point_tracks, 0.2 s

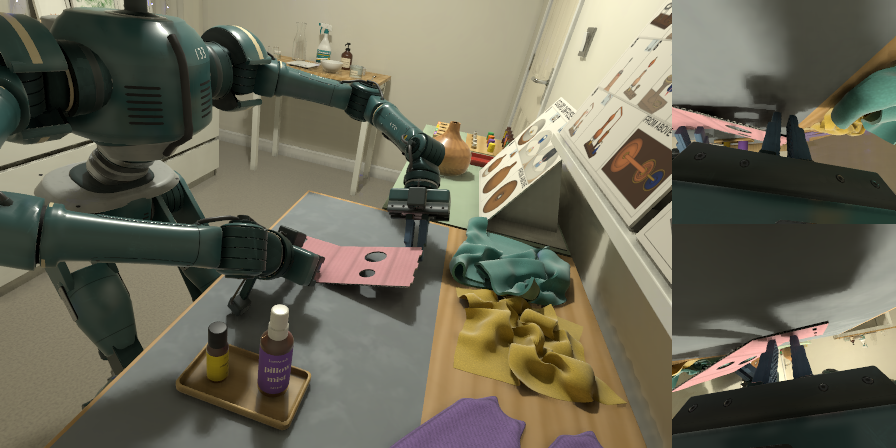R -47 66 708, 34 16 93, -87 -33 37, 18. L 142 54 756, -16 94 -30, 94 5 -33, 10. Base. Camera 412, 14 -87 -47
0: (274.1, 255.3, 0.596)
1: (317.0, 265.5, 0.701)
2: (298.4, 257.5, 0.715)
10: (419.6, 192.2, 0.793)
11: (421.3, 253.3, 0.751)
12: (405.0, 252.0, 0.761)
base: (0.000, 0.000, 0.000)

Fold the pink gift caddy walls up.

0: (273.2, 260.7, 0.602)
1: (314.8, 271.6, 0.707)
2: (296.4, 263.4, 0.720)
10: (426.6, 174.3, 0.774)
11: (431.7, 236.8, 0.732)
12: (402.9, 233.4, 0.747)
